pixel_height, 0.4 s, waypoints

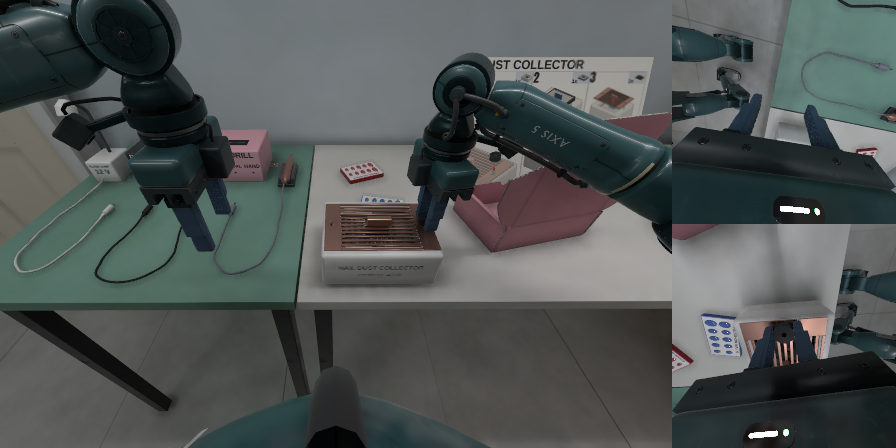R 157 304 354, 1 100 -1, 16 -1 -99, 26. L -161 238 265, 0 100 0, -1 0 100, 60. Base. Head 0 42. Camera 399, 0 67 74, 100 0 0

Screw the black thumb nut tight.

R426216096500519500515 L212222161500500500500 B500500500 E500500
